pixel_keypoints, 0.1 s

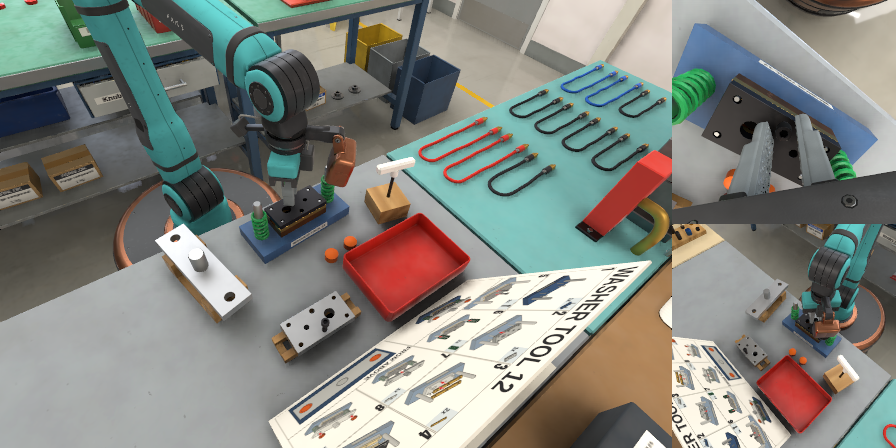R -89 -58 688, -6 63 77, 8 -77 63, 21. Camera 575, 6 -63 -77

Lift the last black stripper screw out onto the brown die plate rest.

R450380500448465499459443501
